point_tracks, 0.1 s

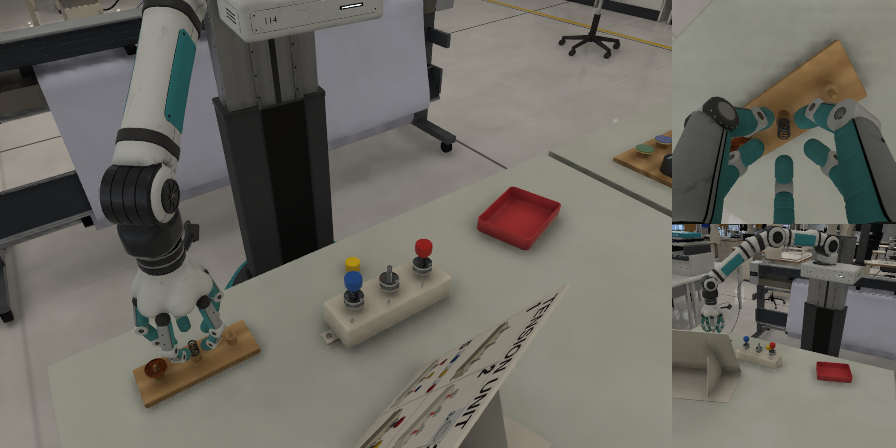R -214 164 725, 5 79 61, 52 50 -69, 38, tips 0 -27 146, 26 -8 146, 16 22 146, -16 22 146, -26 -8 147. Camera 628, -5 -79 -61
0: (168.1, 276.0, 0.651)
1: (182.7, 322.6, 0.745)
2: (195.4, 348.8, 0.705)
3: (0.000, -0.027, 0.146)
4: (0.026, -0.008, 0.146)
5: (0.016, 0.022, 0.146)
6: (-0.016, 0.022, 0.146)
7: (-0.026, -0.008, 0.147)

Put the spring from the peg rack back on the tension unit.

0: (169.4, 282.9, 0.659)
1: (183.4, 328.4, 0.752)
2: (196.0, 354.8, 0.711)
3: (0.000, -0.028, 0.146)
